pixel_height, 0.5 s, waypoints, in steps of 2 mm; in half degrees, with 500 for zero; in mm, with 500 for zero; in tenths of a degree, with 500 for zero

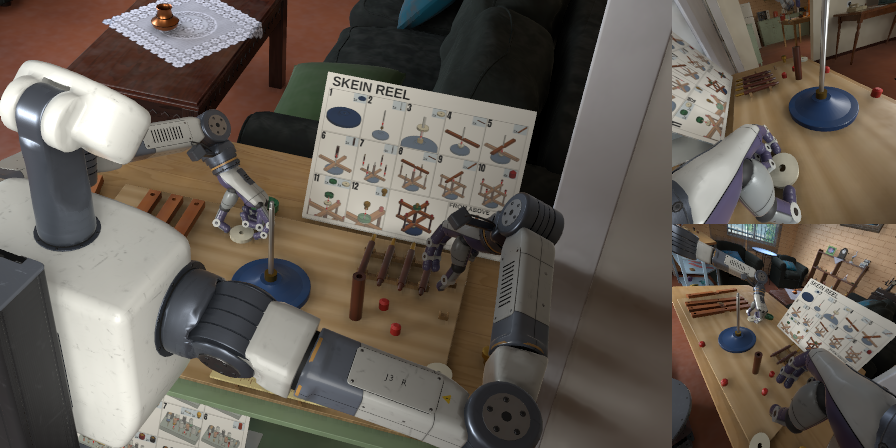R 219 997 1091, -33 94 -8, -25 0 97, 30, tips 14 24 125, 24 69 126, 7 69 125, -10 40 66, -22 39 59. L -123 1200 1395, -12 91 -41, -96 0 27, 31, tips 16 -15 107, 16 -78 108, 7 -43 74, -10 -40 66, -22 -39 59. Base. Camera 1928, 4 64 77, 100 -6 0

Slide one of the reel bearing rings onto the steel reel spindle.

R437272466500500500501t500500500i500501500r500500500l501500500 L240237364500500500492t501495499i501505499m500500500r500500501l500500500 B500500500
